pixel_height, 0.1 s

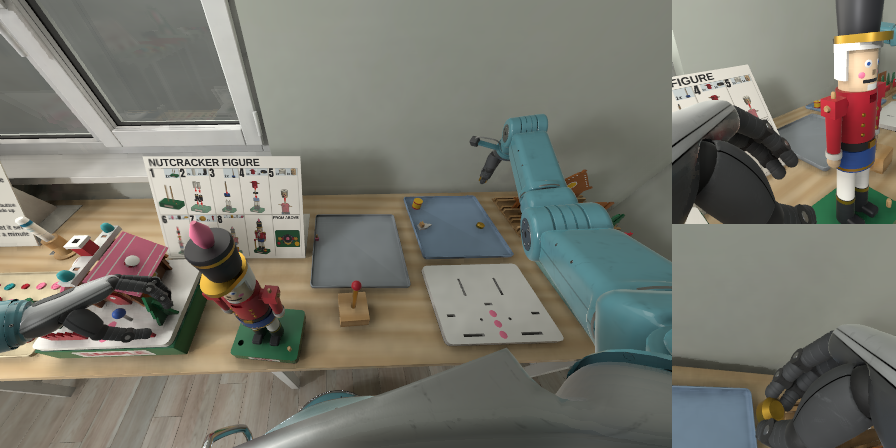R 479 435 593, -1 100 0, 60 0 80, 18, tips 15 30 124, 24 62 125, 7 62 125. L -311 389 137, 67 74 -7, -38 26 -89, 36, tips 15 -22 124, 24 -72 125, 6 -72 126. Base. Head -16 48. Camera 589, 0 74 67, 100 0 0

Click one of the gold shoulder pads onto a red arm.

R486172170500500500486t502513496i499493498m500494498 L152316201500500500500t500500500i500500500m500500500
